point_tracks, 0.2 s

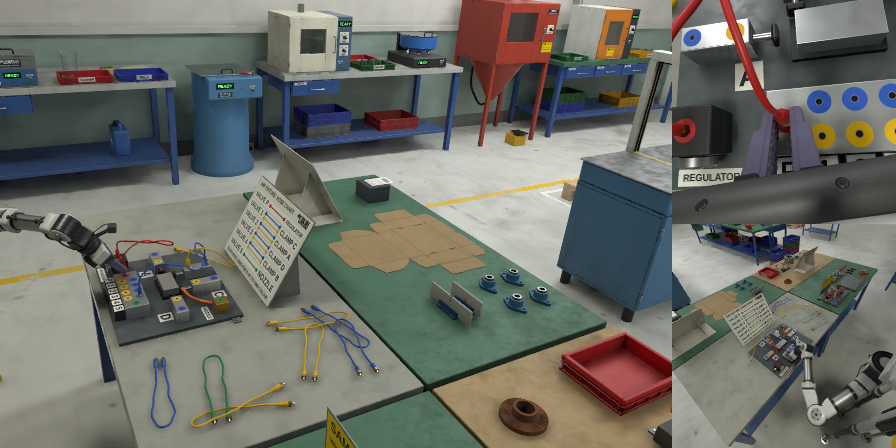R -664 140 1796, 47 58 67, 58 37 -72, 13. Base. Camera 1003, 5 -90 -43
0: (92.4, 246.7, 1.715)
1: (119.7, 265.7, 1.808)
2: (122.9, 270.2, 1.784)
base: (0.000, 0.000, 0.000)

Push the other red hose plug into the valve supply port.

0: (93.2, 248.9, 1.719)
1: (120.8, 268.8, 1.806)
2: (122.9, 271.6, 1.792)
